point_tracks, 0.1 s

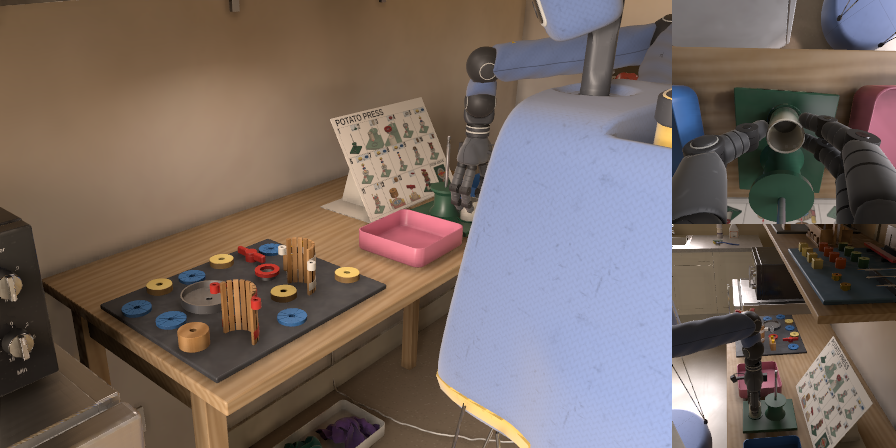R 360 -60 1699, 0 93 37, -70 26 -66, 38, tips 0 -31 176, 15 28 177, -15 31 178. Base. Camera 645, 0 -93 -37
0: (474.4, 156.6, 1.655)
1: (476.9, 197.8, 1.719)
2: (464.5, 203.0, 1.680)
3: (0.000, -0.031, 0.176)
4: (0.015, 0.028, 0.177)
5: (-0.015, 0.031, 0.178)
base: (0.000, 0.000, 0.000)

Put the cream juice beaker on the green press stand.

0: (474.4, 156.5, 1.655)
1: (477.1, 197.7, 1.719)
2: (464.2, 203.1, 1.679)
3: (0.000, -0.033, 0.176)
4: (0.015, 0.030, 0.177)
5: (-0.015, 0.033, 0.178)
